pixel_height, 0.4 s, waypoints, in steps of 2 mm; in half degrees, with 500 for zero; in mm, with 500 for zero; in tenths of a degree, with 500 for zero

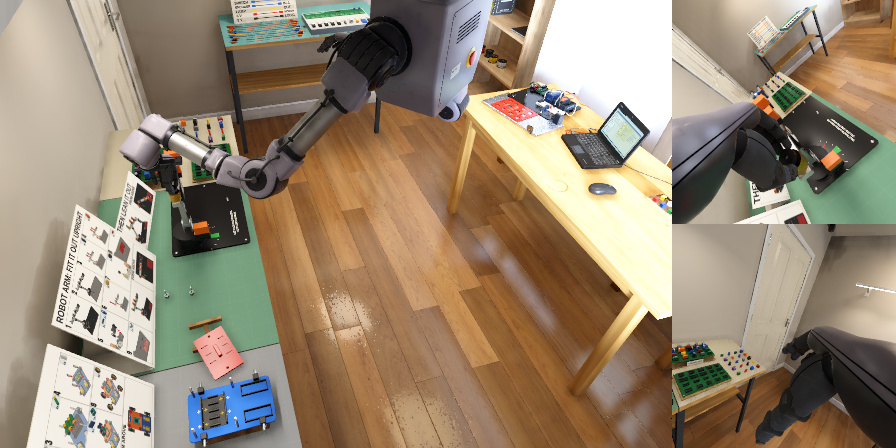R -15 700 1579, -51 86 2, -62 -38 69, 96, tips 15 -12 123, 26 105 124, 5 106 125, -16 106 122, -40 102 103. L -472 838 1039, 2 100 -2, 13 -3 -99, 23, tips 15 -28 124, 22 -67 125, 5 -66 125, -12 -60 121, -31 -62 109. Base. Camera 1947, 0 69 73, 100 0 0

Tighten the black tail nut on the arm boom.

R331059623501500500500 L171186554499390502510t500505500i501495500m500495500r499490500l498490500 B500500500
